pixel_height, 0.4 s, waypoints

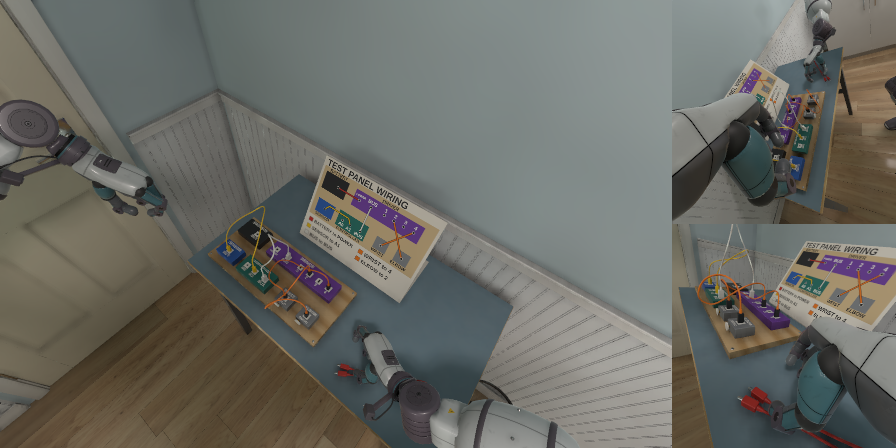R 85 883 224, -39 91 17, -2 -19 98, 41, tips 22 16 147, 22 101 148, 9 54 93. L -430 576 458, 0 100 0, -100 0 2, 10, tips 24 -37 133, 26 -80 135, 9 -54 93. Base. Camera 910, 3 80 61, 100 -3 0

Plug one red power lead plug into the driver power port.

R356355023500500500501t500500500i500500500m500500501 L144213334500500500499t500500500i499499500m500499499 B500500500
